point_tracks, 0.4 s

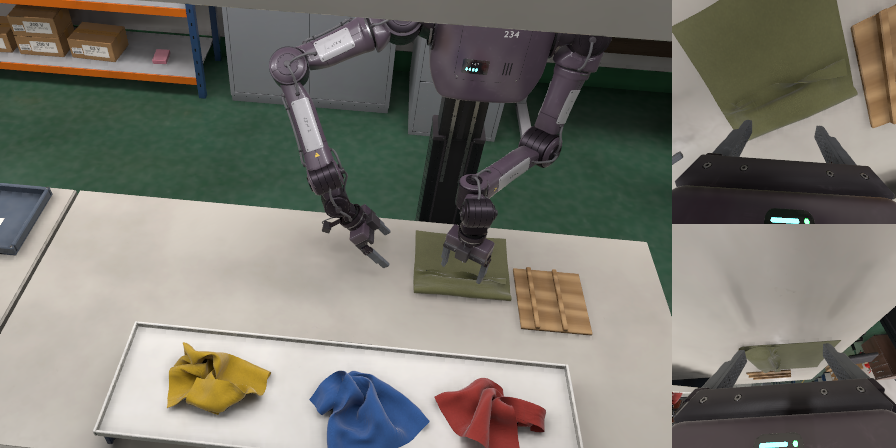R 132 62 1709, 64 57 51, 8 -72 69, 110. L 327 118 1628, -3 69 72, 83 42 -37, 90. Base. Camera 2130, 3 -69 -72
0: (356.1, 220.4, 1.647)
1: (382.8, 264.0, 1.664)
2: (384.3, 228.5, 1.754)
10: (469.8, 237.2, 1.542)
11: (480.8, 278.2, 1.608)
12: (442.4, 259.2, 1.649)
base: (0.000, 0.000, 0.000)

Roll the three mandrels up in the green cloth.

10: (469.7, 236.7, 1.544)
11: (480.0, 277.6, 1.610)
12: (442.5, 260.0, 1.648)
